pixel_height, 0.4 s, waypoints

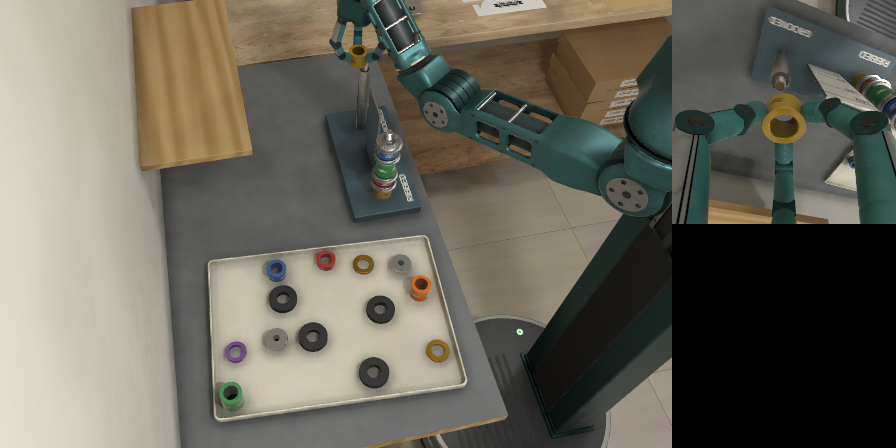R 59 863 1012, 0 100 0, 1 0 -100, 34, tips 0 -26 152, 22 13 152, -21 12 152. Base. Camera 1124, 1 83 56, 100 -2 0

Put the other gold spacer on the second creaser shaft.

R363050252500500500485t500508497i491492496m509492496 B500500500
